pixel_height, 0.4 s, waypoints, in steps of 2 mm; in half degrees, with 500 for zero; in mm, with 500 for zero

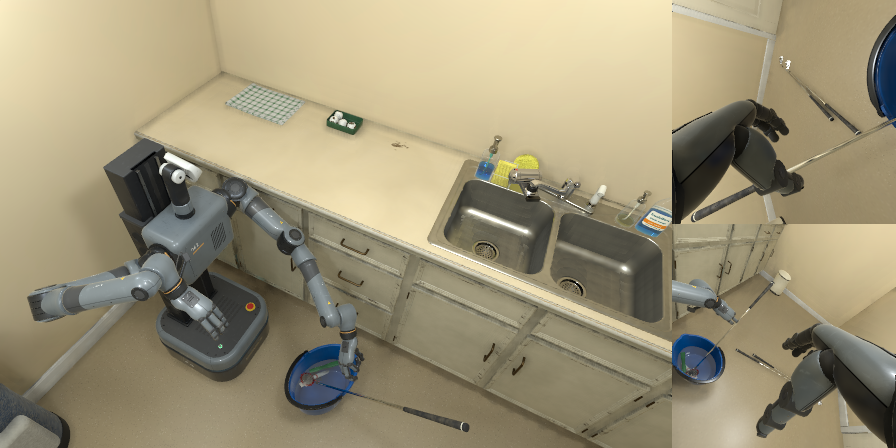R -328 1117 607, 3 100 2, 87 -2 -50, 96, tips 17 -13 122, 29 106 123, 6 107 125, -18 107 121. L 151 1542 644, 58 79 -22, 45 -8 89, 61, tips 17 -8 123, 27 -85 125, 6 -86 124, -13 -40 66. Camera 2076, 3 75 66, 100 -5 0

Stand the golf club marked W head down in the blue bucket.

done
